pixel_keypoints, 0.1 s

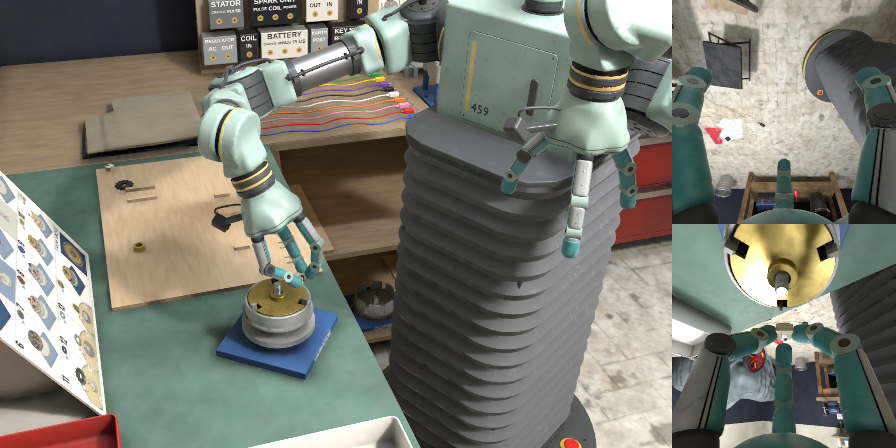R -50 74 1138, 42 84 36, 69 -55 47, 13, tips 0 -16 146, 14 9 147, -9 5 144. L 278 -19 903, -2 84 54, -73 -38 56, 142, tips 0 82 147, 71 -41 147, -71 -41 147. Base. Camera 1601, 2 -84 -54

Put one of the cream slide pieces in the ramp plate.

R432485503461592504471580498t500503499i497496498m499501501 L750338500672439500794515500 B500500500
